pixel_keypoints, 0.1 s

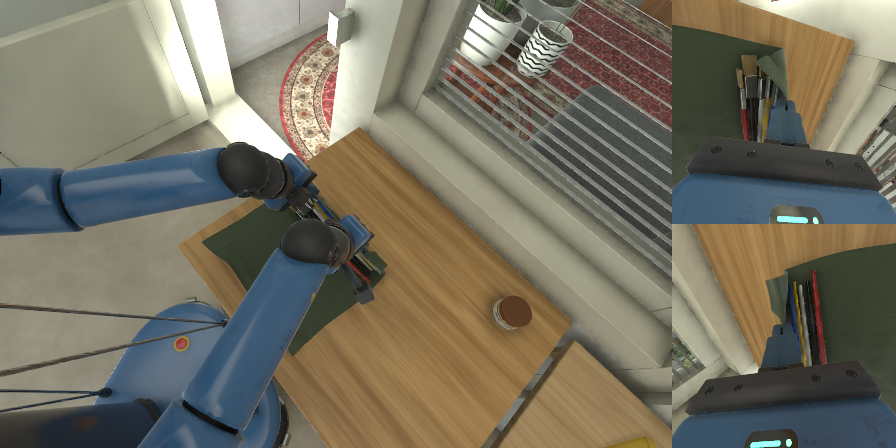R 45 37 656, 36 3 93, -67 70 23, 2. L -53 -70 697, 36 4 93, 67 -70 -24, 2. Base. Camera 679, 9 -43 -90

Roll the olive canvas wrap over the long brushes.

R494538499522527496517534496 L437443499473446497469455496 B500500500
